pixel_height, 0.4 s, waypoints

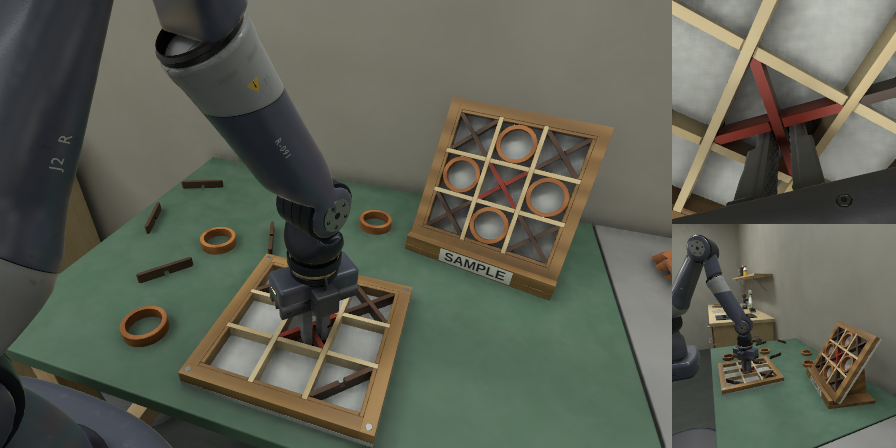R -21 482 417, -1 100 0, 89 1 45, 13. Base. Camera 506, 1 57 82, 100 -2 0

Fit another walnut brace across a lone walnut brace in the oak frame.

R312324039500499500500 B500500500
